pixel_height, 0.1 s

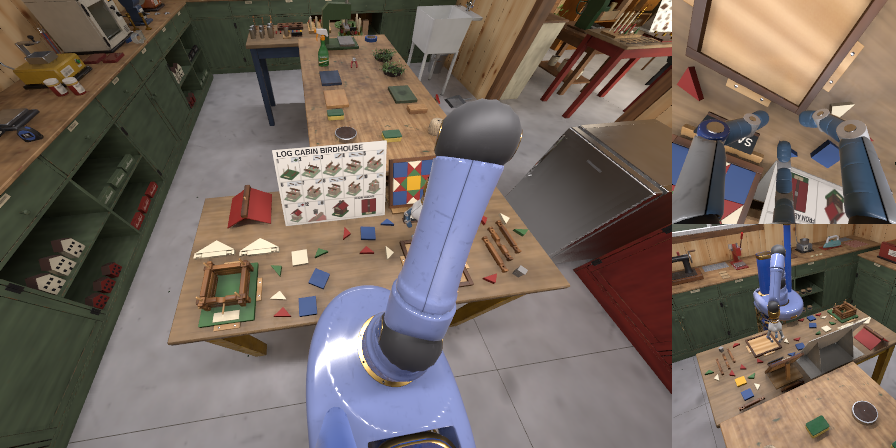R 289 674 447, 0 100 0, -99 0 -14, 40, tips 0 -28 147, 24 14 146, -24 14 147. Base. Head -8 55. Camera 769, 0 82 57, 100 0 0

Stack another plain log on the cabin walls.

R433232088500499500499t500500499i500500500m500500500 B500500500 E500500
